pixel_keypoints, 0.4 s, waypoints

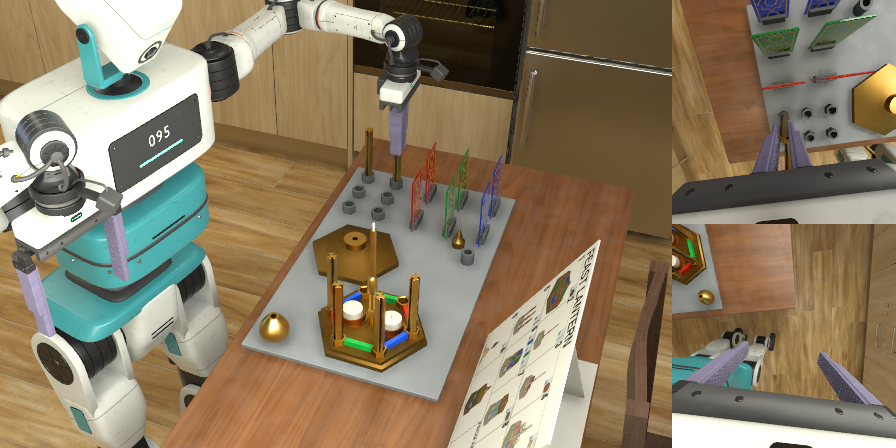R -353 103 1234, 1 79 61, -57 50 -65, 128. L 131 -165 1864, 1 79 61, -37 57 -74, 15. Base. Camera 1997, -1 -79 -61

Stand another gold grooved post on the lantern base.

R233508500 L563301497559380500562372494 B500500500
